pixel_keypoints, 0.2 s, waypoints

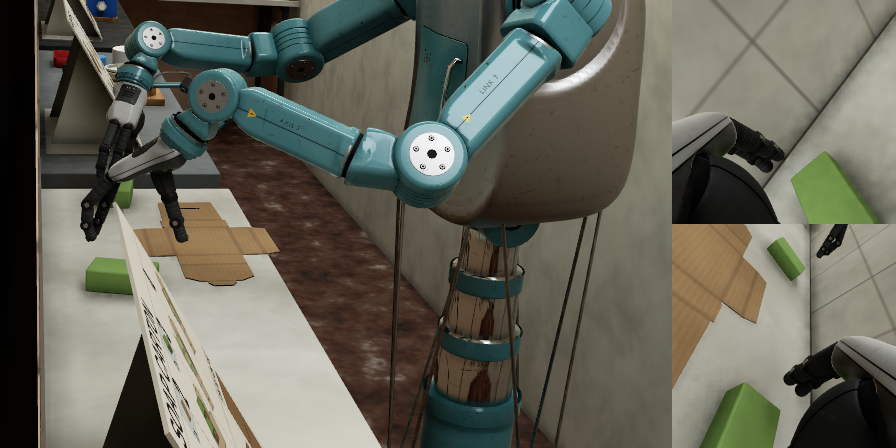R -374 -102 1828, -25 92 29, -8 27 -96, 96, tips 15 -12 123, 21 106 124, 4 106 125. L -267 10 1434, -6 95 30, 100 6 3, 96, tips 15 12 123, 21 -106 124, 4 -106 125. Camera 549, 8 -95 -30

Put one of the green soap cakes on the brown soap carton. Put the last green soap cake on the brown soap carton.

R297319503284405501279432502 L290409513331540513247531514t500500500i500500500m500500500
